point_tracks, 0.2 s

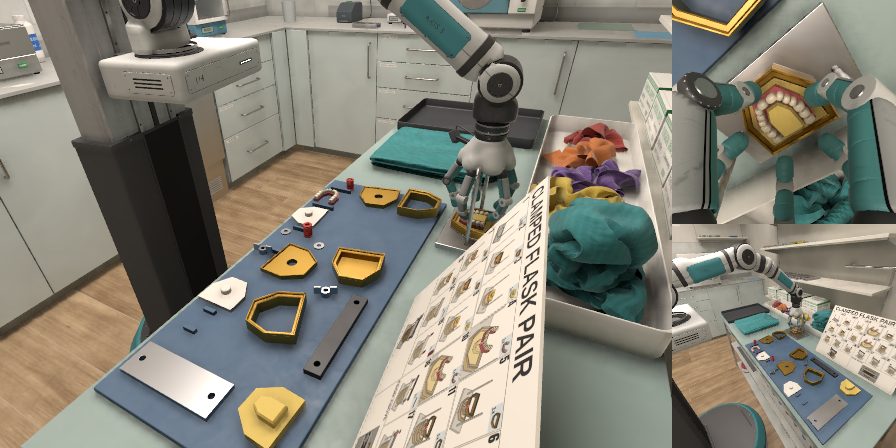R 292 -38 825, 4 84 55, 86 25 -44, 69, tips 0 -43 147, 39 -13 146, 24 34 146, -24 34 146, -40 -14 147. Base. Camera 496, -4 -84 -54
0: (486.7, 150.0, 0.759)
1: (455.5, 199.7, 0.845)
2: (499.4, 209.5, 0.806)
3: (0.000, -0.043, 0.147)
4: (0.039, -0.013, 0.146)
5: (0.024, 0.034, 0.146)
6: (-0.024, 0.034, 0.146)
7: (-0.040, -0.014, 0.147)
base: (0.000, 0.000, 0.000)

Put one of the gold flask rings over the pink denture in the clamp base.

0: (487.6, 146.1, 0.755)
1: (455.7, 196.4, 0.840)
2: (500.6, 206.3, 0.801)
4: (0.041, -0.013, 0.146)
5: (0.025, 0.035, 0.146)
6: (-0.025, 0.035, 0.147)
7: (-0.041, -0.014, 0.146)
